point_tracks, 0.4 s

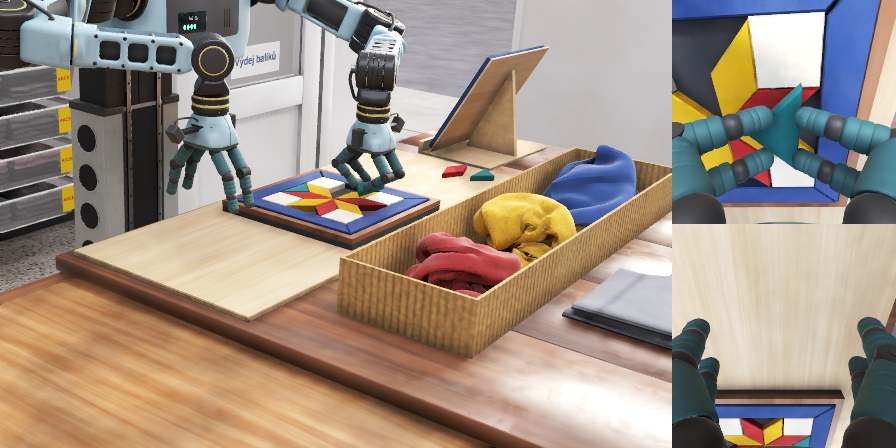R -203 -49 1567, -5 94 34, -81 -24 53, 112, tips 19 -66 131, 19 66 131, -19 66 131, -19 -66 131. L 56 -59 1763, -6 93 35, 77 27 -58, 13, tips 19 14 109, 19 -15 109, -19 -15 109, -19 14 108. Base. Camera 594, 5 -94 -34
0: (209.6, 119.6, 1.526)
1: (240.0, 201.6, 1.532)
2: (178.9, 183.5, 1.602)
3: (0.019, -0.066, 0.131)
4: (0.019, 0.066, 0.131)
5: (-0.019, 0.066, 0.131)
6: (-0.019, -0.066, 0.131)
10: (371.1, 126.2, 1.720)
11: (373.1, 192.8, 1.753)
12: (358.8, 188.2, 1.772)
13: (0.019, 0.014, 0.109)
14: (0.019, -0.015, 0.109)
15: (-0.019, -0.015, 0.109)
16: (-0.019, 0.014, 0.108)
base: (0.000, 0.000, 0.000)

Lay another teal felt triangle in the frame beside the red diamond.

0: (209.4, 119.6, 1.526)
1: (240.0, 201.6, 1.532)
2: (178.8, 183.4, 1.602)
10: (374.3, 138.3, 1.703)
11: (374.8, 204.5, 1.738)
12: (365.6, 202.0, 1.749)
13: (0.019, 0.010, 0.106)
14: (0.019, -0.007, 0.103)
15: (-0.019, -0.007, 0.103)
16: (-0.019, 0.007, 0.104)
